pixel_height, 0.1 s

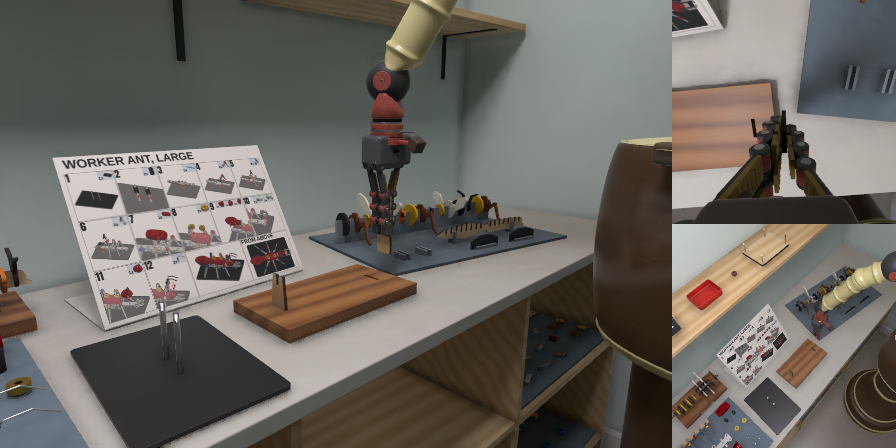R 98 223 952, 0 100 0, 77 0 64, 5. Base. Camera 338, 0 23 97, 100 0 0

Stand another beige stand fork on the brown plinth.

R375228115499497501495 B500500500
